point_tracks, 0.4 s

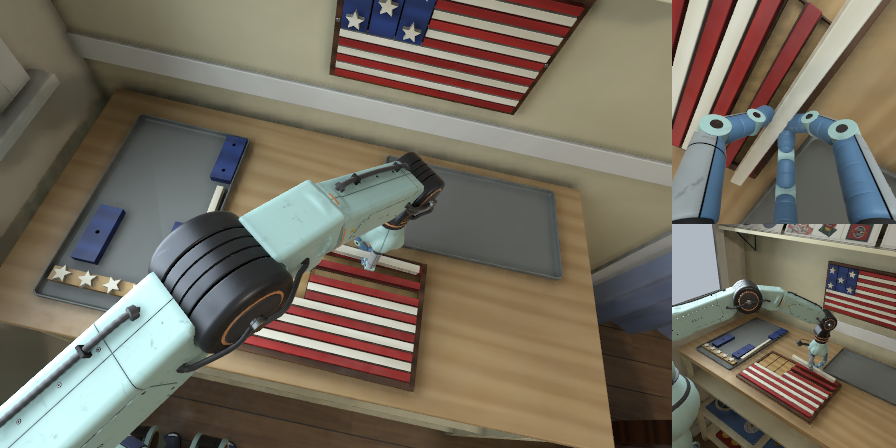R 66 60 814, -21 49 85, 17 -84 52, 10, tips 0 -19 147, 6 7 143, -8 7 143. Base. Camera 1647, 10 -46 -88
0: (384.6, 223.5, 0.713)
1: (365.5, 257.6, 0.806)
2: (367.2, 245.0, 0.822)
3: (0.000, -0.019, 0.147)
4: (0.006, 0.007, 0.143)
5: (-0.008, 0.007, 0.143)
base: (0.000, 0.000, 0.000)

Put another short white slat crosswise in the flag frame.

0: (389.5, 228.3, 0.719)
1: (370.3, 259.4, 0.815)
2: (371.5, 251.2, 0.825)
3: (0.000, -0.004, 0.140)
4: (0.004, -0.003, 0.139)
5: (-0.005, -0.001, 0.140)
